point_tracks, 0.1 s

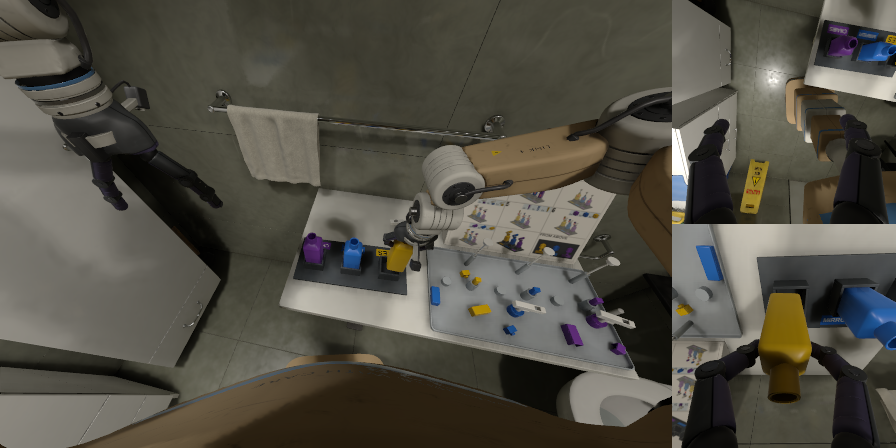R 183 59 607, 4 34 94, -98 -18 11, 45, tips 0 -30 146, 0 31 146. L -268 -35 353, 0 61 79, 100 -3 2, 126, tips 0 75 146, 0 -74 147. Base. Camera 685, 0 -61 -79
0: (415.5, 231.1, 0.494)
1: (414.7, 247.2, 0.603)
2: (390.5, 242.6, 0.610)
3: (0.000, -0.030, 0.146)
4: (0.000, 0.031, 0.146)
10: (103.1, 129.3, 0.258)
11: (212.2, 199.8, 0.355)
12: (118.1, 201.9, 0.352)
13: (0.000, 0.075, 0.146)
14: (0.000, -0.074, 0.147)
base: (0.000, 0.000, 0.000)

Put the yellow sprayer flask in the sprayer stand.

0: (409.4, 233.0, 0.495)
1: (406.8, 246.1, 0.607)
2: (388.2, 243.5, 0.611)
3: (0.000, -0.013, 0.141)
4: (0.000, 0.004, 0.138)
10: (102.7, 129.2, 0.258)
11: (212.0, 199.7, 0.355)
12: (117.9, 201.9, 0.352)
